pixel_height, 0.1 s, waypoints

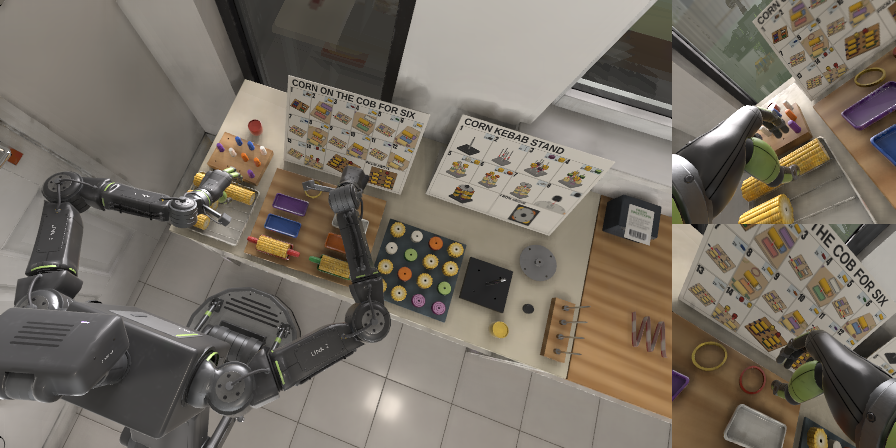R 31 1040 399, -2 100 1, 30 0 95, 26, tips 15 26 124, 24 67 125, 6 67 125, -10 40 66, -21 39 59. L -324 1062 403, 11 97 19, -35 22 -91, 53, tips 15 -13 124, 24 -81 125, 6 -81 125, -10 -40 66, -21 -39 60. Base. Camera 1159, 0 96 26, 100 0 0

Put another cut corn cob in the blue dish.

R346187119500500501501t498499500i500500500m500500500r500500500l500500499 L233191062499500499501t500500500i500500500m500500500r500500500l500500500 B500500500
